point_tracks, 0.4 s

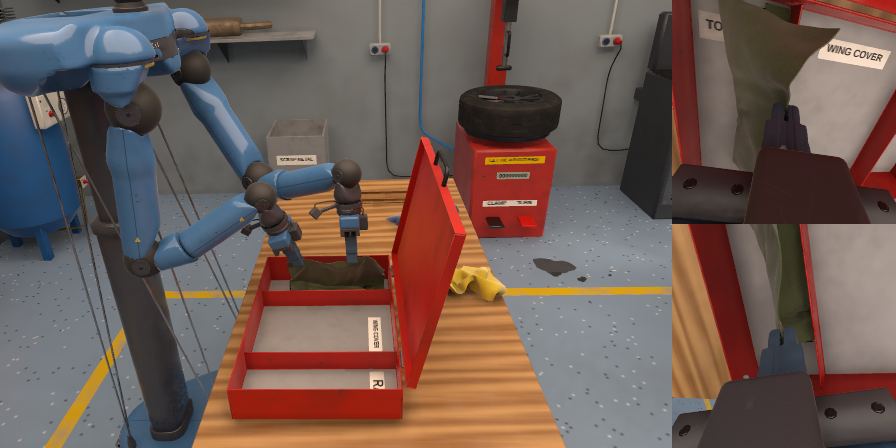R -101 97 1353, 35 72 61, -2 65 -76, 2. L 42 89 1345, 7 96 27, -3 28 -96, 2. Base. Camera 834, -4 -89 -45
0: (277.6, 227.4, 1.281)
1: (296.8, 256.8, 1.362)
2: (296.2, 262.7, 1.345)
10: (348.2, 212.6, 1.312)
11: (351.2, 258.3, 1.334)
12: (351.2, 255.5, 1.355)
base: (0.000, 0.000, 0.000)

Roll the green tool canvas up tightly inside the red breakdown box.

0: (276.7, 245.0, 1.249)
1: (295.8, 269.9, 1.340)
2: (295.3, 276.2, 1.326)
10: (348.5, 226.8, 1.290)
11: (351.5, 272.5, 1.317)
12: (351.5, 269.1, 1.337)
